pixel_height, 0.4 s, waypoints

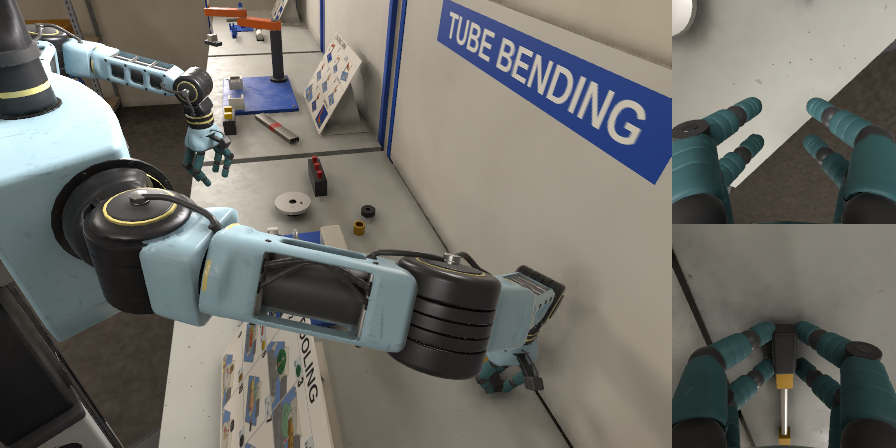R 297 668 410, 0 100 0, -100 0 -9, 13, tips 19 -14 130, 19 15 131, -19 15 131, -19 -14 131. L -303 536 879, 0 100 0, -62 0 -78, 36, tips 19 26 131, 19 -26 131, -19 -26 131, -19 26 131. Base. Camera 685, 1 62 79, 100 -2 0

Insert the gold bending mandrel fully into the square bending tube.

R479353061501496500487t500523488i500464477m500464477r500533479 L219178154485459506501i500500500m500500500r500499500 B500500500
